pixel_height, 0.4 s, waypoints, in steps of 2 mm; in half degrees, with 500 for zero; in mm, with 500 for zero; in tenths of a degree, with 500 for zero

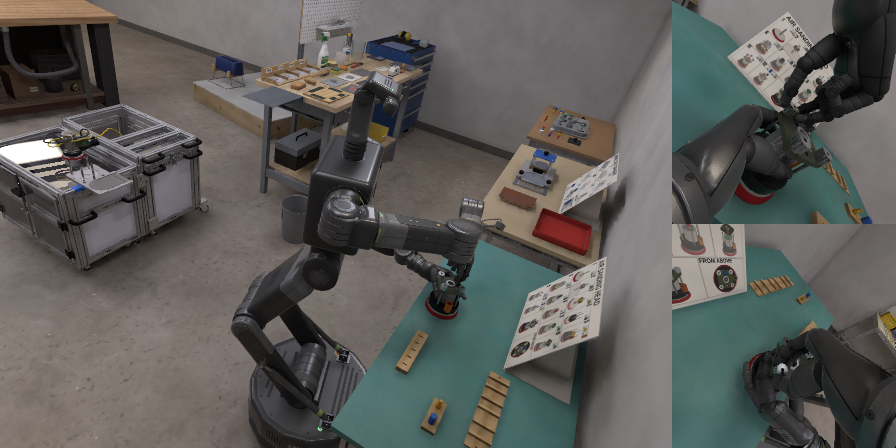R 544 891 1090, 0 100 0, -20 -1 -98, 14, tips 14 31 124, 24 61 126, 6 61 126, -10 42 58, -22 41 53. L 515 945 1059, 13 9 -99, -99 -2 -13, 55, tips 0 -12 126, 28 -86 128, 3 -78 132, -13 -118 118, -30 -109 99. Base. Camera 1840, 8 56 82, 99 -14 0

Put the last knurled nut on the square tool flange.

R458274474500500500503t500499500i500502500m500502500r500500500l501500500 L447291448500500498485t500468497i497521499m500512497r500500500l499499499 B500500500
